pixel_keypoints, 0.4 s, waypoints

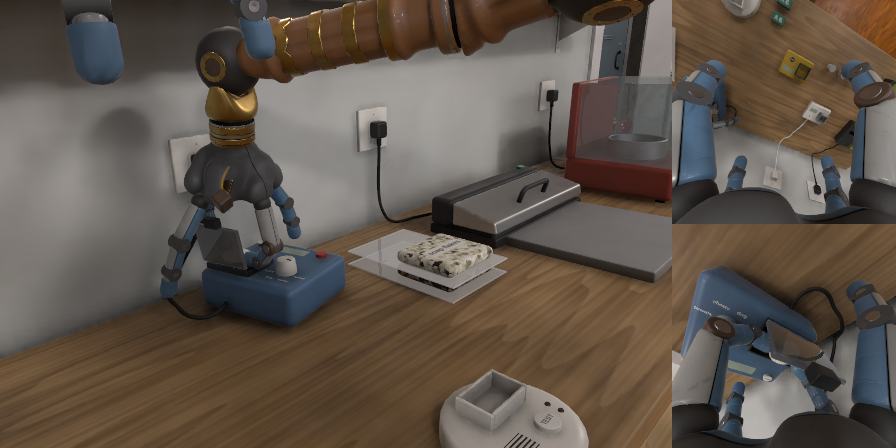R -147 48 776, -5 88 47, -74 -35 57, 36, tips 0 -28 162, 116 0 177, 0 28 164, -115 0 177. L -157 -114 336, 6 93 35, 41 30 -86, 195, tips 0 110 179, 110 0 179, 0 -110 179, -110 0 179. Camera 361, -4 -95 -32

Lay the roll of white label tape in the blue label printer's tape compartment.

R398433501414555500389532503t500497500i500500500m500503500r500500500 L214064502262238503258236502
